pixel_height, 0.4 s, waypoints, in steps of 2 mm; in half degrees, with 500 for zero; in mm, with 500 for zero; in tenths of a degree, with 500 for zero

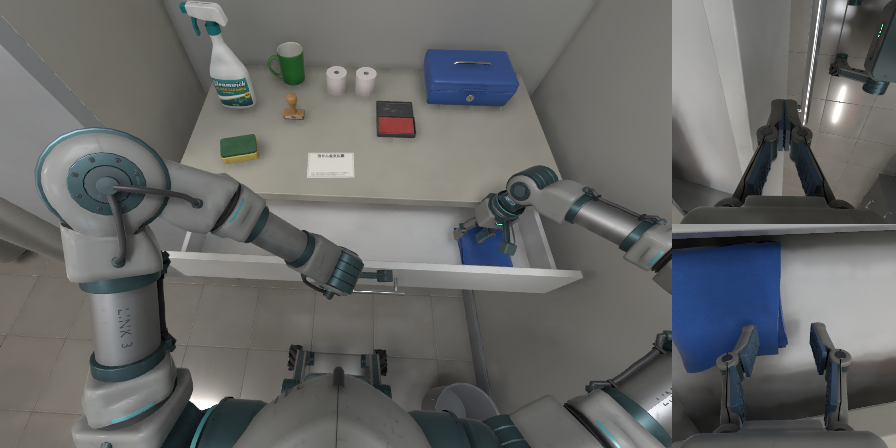R 349 674 325, -16 99 -2, -99 -16 5, 52. L 7 663 205, 1 97 24, -6 24 -97, 0. Base. Camera 1504, 0 88 47, 100 0 0

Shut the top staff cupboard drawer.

R483232429501500517501 L339278421500500500500 B500500500
